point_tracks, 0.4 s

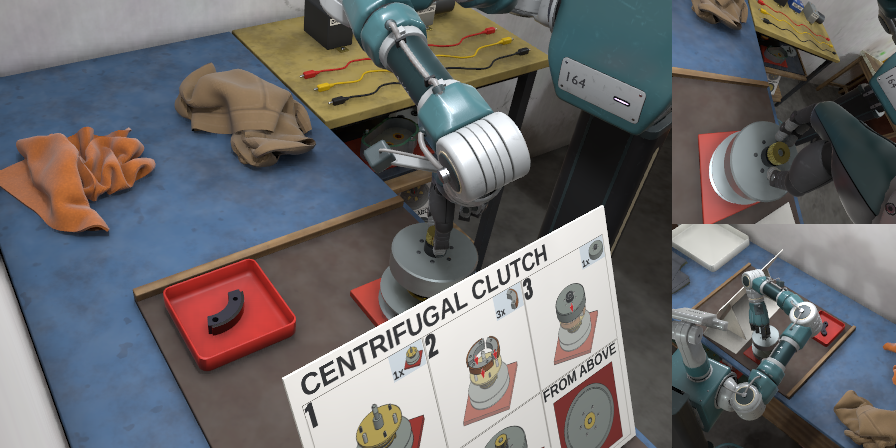R 133 12 879, -5 75 66, 13 -65 75, 35, tips 15 21 124, 24 71 125, 6 72 125, -10 40 66, -21 39 60. Base. Camera 743, 6 -75 -66
0: (453.7, 155.8, 0.800)
1: (438.5, 246.9, 0.858)
2: (439.2, 218.7, 0.899)
3: (0.015, 0.021, 0.124)
4: (0.024, 0.071, 0.125)
5: (0.006, 0.072, 0.125)
6: (-0.010, 0.040, 0.066)
7: (-0.021, 0.039, 0.060)
base: (0.000, 0.000, 0.000)

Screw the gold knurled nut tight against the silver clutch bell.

0: (453.9, 155.7, 0.799)
1: (440.3, 243.6, 0.862)
2: (434.9, 220.8, 0.895)
3: (0.015, 0.028, 0.124)
4: (0.024, 0.065, 0.125)
5: (0.006, 0.066, 0.125)
6: (-0.010, 0.040, 0.065)
